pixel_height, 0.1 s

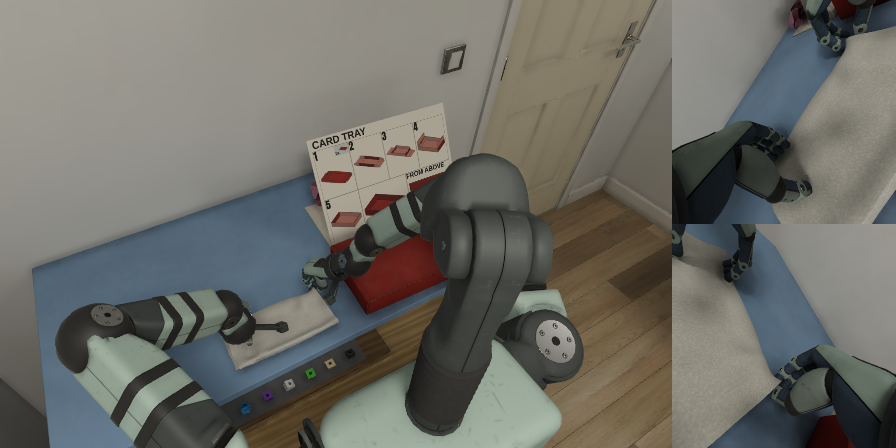R -50 898 669, -4 100 3, -79 -5 61, 0, tips 13 36 101, 17 47 103, 3 49 103, -11 48 102. L -203 897 551, -1 100 1, 32 1 -95, 48, tips 13 -9 105, 18 -69 106, 3 -70 105, -11 -69 102. Base. Camera 911, 0 71 71, 100 0 0

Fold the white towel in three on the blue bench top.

R314287013500500500503t500495502i500499500m500500501r500498500 L246329012501500500479t501485498i500507499m500506499r500504500 B500500500
